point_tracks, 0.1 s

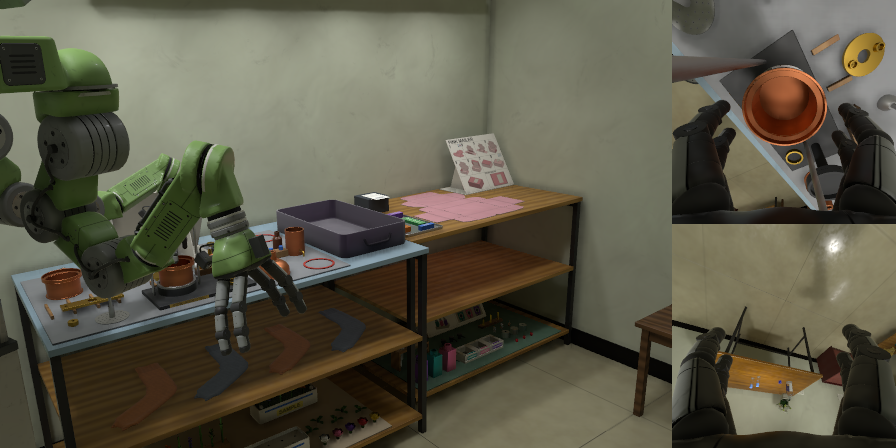R -109 155 916, 33 94 8, 50 -25 83, 126, tips 18 -74 147, 18 74 147, -18 74 147, -18 -74 147. L -488 84 1794, 3 96 26, -5 -26 96, 122, tips 19 69 147, 18 -69 147, -18 -68 147, -18 69 147. Base. Camera 1454, -4 -96 -26
0: (237.3, 250.6, 0.906)
1: (233.8, 343.4, 0.855)
2: (290.7, 306.4, 0.977)
3: (0.018, -0.074, 0.147)
4: (0.018, 0.074, 0.147)
5: (-0.018, 0.074, 0.147)
6: (-0.018, -0.074, 0.147)
10: (169.0, 212.3, 1.763)
11: (178.0, 243.9, 1.863)
12: (167.9, 258.4, 1.726)
13: (0.019, 0.069, 0.147)
14: (0.018, -0.069, 0.147)
15: (-0.018, -0.068, 0.147)
16: (-0.018, 0.069, 0.147)
base: (0.000, 0.000, 0.000)

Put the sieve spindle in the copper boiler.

0: (237.2, 250.5, 0.906)
1: (233.7, 343.4, 0.855)
2: (290.6, 306.3, 0.977)
10: (169.0, 210.8, 1.762)
11: (177.8, 242.6, 1.861)
12: (167.7, 256.9, 1.725)
15: (-0.018, -0.069, 0.146)
